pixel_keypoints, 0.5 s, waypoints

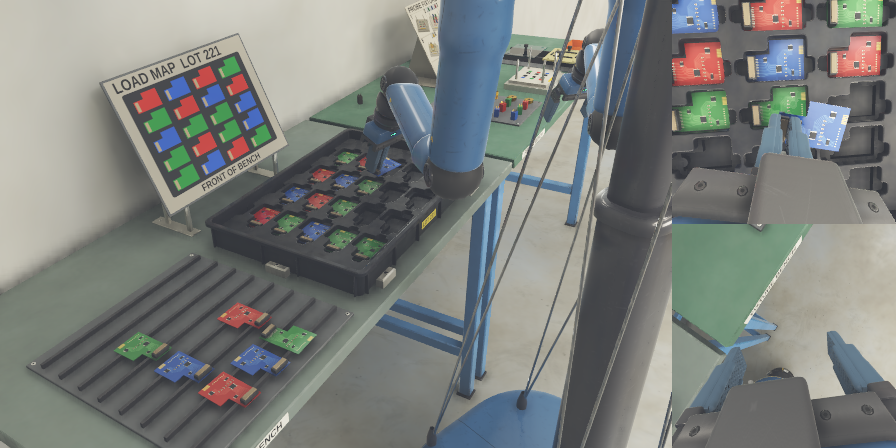R 599 -288 1631, -4 56 83, 98 -14 14, 94. L 89 -140 1469, -20 68 70, 72 -39 58, 10. Base. Camera 729, -4 -86 -51

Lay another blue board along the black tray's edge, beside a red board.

R745282500 L564344554550401546546405549 B500500500
